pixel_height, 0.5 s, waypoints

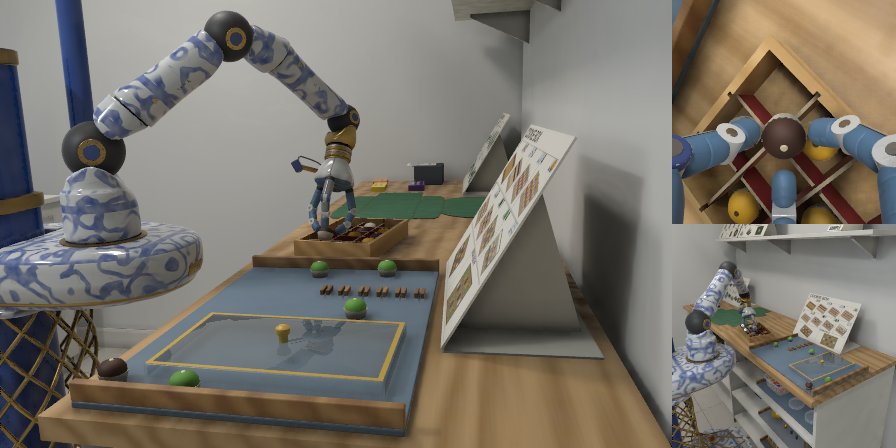R -28 248 1267, -17 88 -45, 15 47 87, 38, tips 0 -27 147, 23 14 147, -24 14 147. Base. Camera 307, -1 19 98, 100 4 0

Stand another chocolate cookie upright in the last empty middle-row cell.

R325228051500500500499t500499499i500500500m500500500 B500500500
